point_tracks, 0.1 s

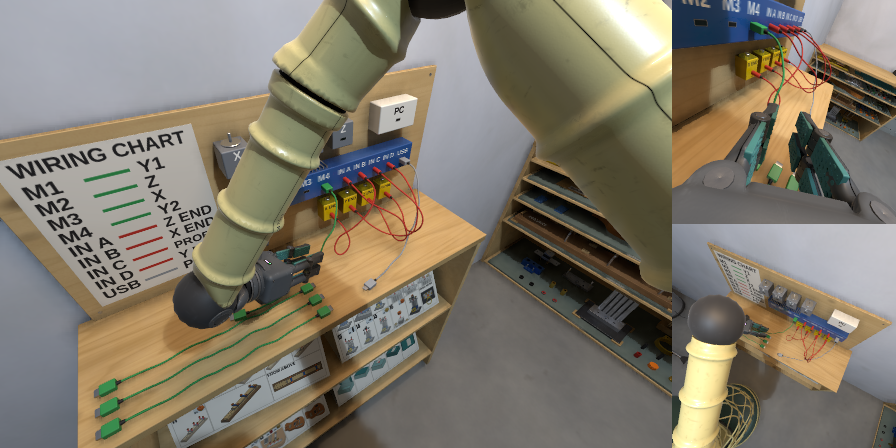R -59 76 630, 57 -14 81, 79 38 -48, 26. Camera 1387, 1 -77 -64
0: (262.8, 275.5, 0.532)
1: (298.6, 254.7, 0.641)
2: (314.9, 264.5, 0.618)

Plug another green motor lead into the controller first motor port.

0: (253.3, 282.8, 0.550)
1: (295.6, 262.3, 0.651)
2: (309.5, 273.8, 0.626)
